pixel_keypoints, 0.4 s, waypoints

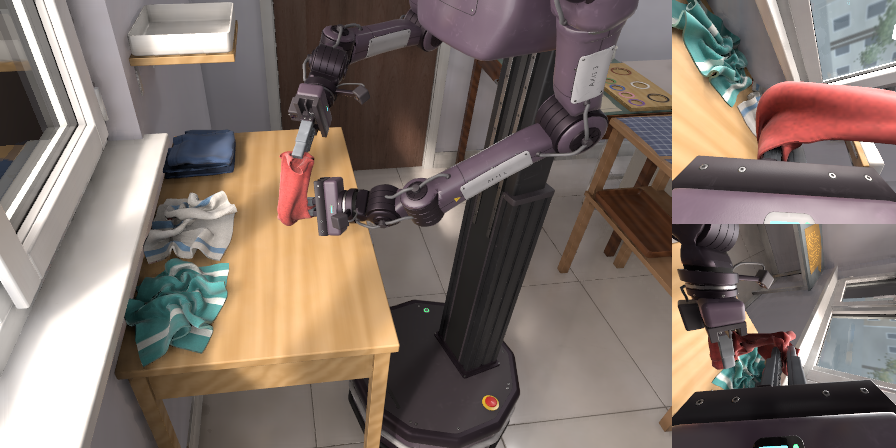R -68 -131 944, -26 91 -31, -15 -36 -92, 8. L -101 -36 1035, -94 0 33, -9 -96 -25, 5. Base. Camera 1577, 0 -77 -64

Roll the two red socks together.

R481319505467404507463391501 L505473502449463495451482505 B500500500
